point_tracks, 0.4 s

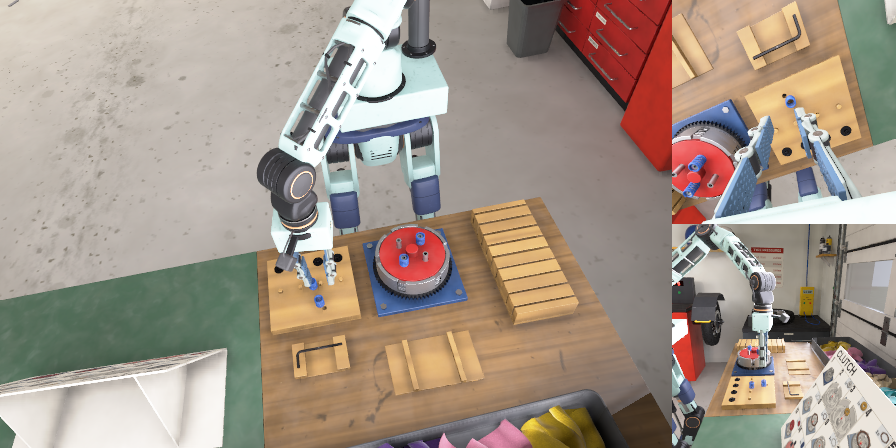R -35 100 924, 14 61 78, -99 9 11, 33. Base. Camera 903, -13 -62 -77
0: (305.6, 237.8, 0.831)
1: (330.5, 273.1, 0.921)
2: (303.7, 275.1, 0.927)
base: (0.000, 0.000, 0.000)

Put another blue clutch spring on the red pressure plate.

0: (304.3, 255.1, 0.865)
1: (327.9, 287.4, 0.956)
2: (302.0, 290.2, 0.960)
